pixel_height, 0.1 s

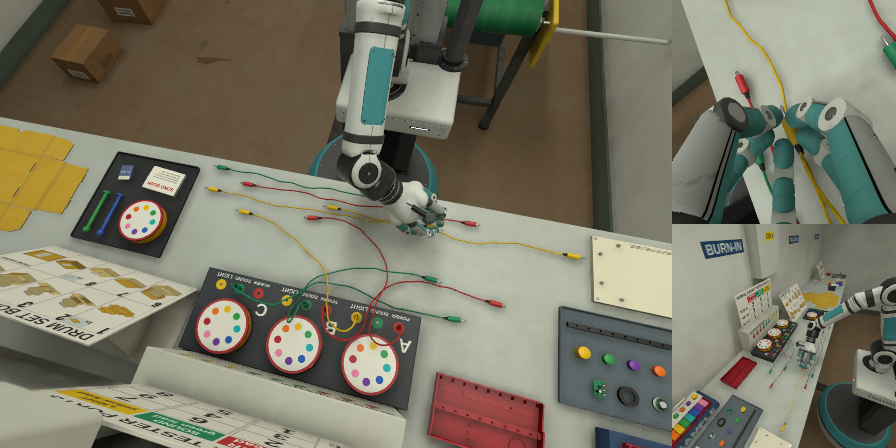R 180 755 316, 67 72 -17, -71 69 15, 19, tips 0 -16 147, 15 -5 146, 11 15 148, -11 15 148, -15 -5 146. Base. Camera 819, -5 92 39, 100 6 0

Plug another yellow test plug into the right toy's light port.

R425217092495490512484i500500500m494497497r506497497l500500500 B500500500
